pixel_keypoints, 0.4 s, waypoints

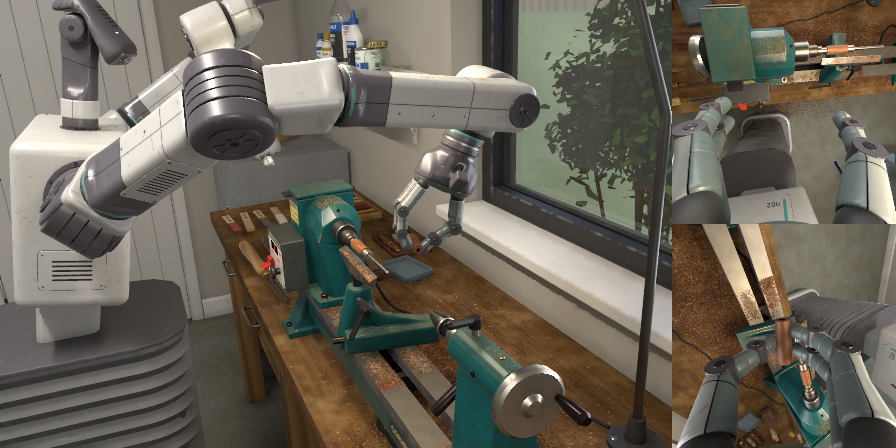R 121 25 956, -38 89 25, -92 -33 -20, 13, tips 0 -16 145, 12 14 146, -12 14 146. L -129 -126 1141, 39 87 29, 17 24 -96, 114, tips 0 66 148, 12 -66 148, -12 -66 148. Camera 660, -8 -94 -33

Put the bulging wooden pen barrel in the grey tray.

R614390521591500526579493532t500513494i500490496m500491496 L409326490451415482452401482t500499498i500501499m500501499
